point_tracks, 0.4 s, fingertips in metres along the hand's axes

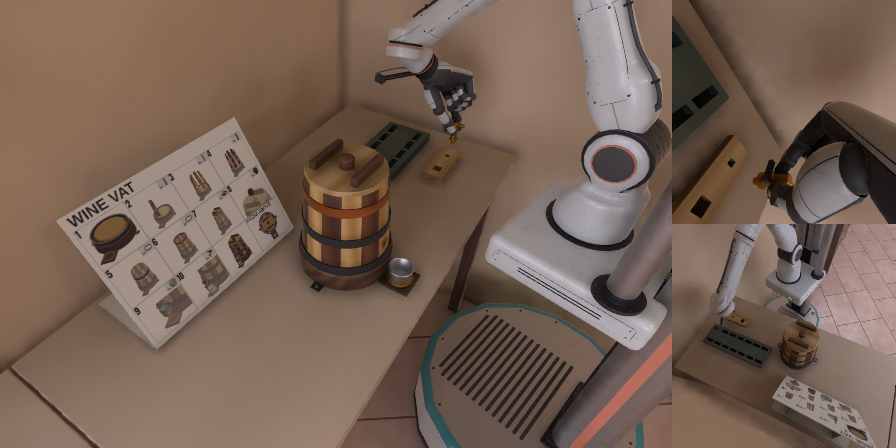R 328 -269 1233, 41 86 32, 57 -51 65, 1, tips 22 51 175, 24 82 177, 9 64 89, -15 60 80, -31 60 72. Camera 1533, 0 -73 -68
0: (439.6, 83.8, 1.195)
1: (452.6, 126.8, 1.226)
2: (455.6, 124.1, 1.240)
3 thumb: (0.022, 0.051, 0.175)
4 index: (0.024, 0.082, 0.177)
5 middle: (0.009, 0.064, 0.089)
6 ring: (-0.015, 0.060, 0.080)
7 little: (-0.031, 0.060, 0.072)

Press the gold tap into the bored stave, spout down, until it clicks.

0: (439.3, 80.2, 1.141)
1: (458.1, 123.2, 1.166)
2: (458.8, 121.1, 1.183)
3 thumb: (0.026, 0.072, 0.167)
4 index: (0.026, 0.061, 0.168)
6 ring: (-0.015, 0.061, 0.079)
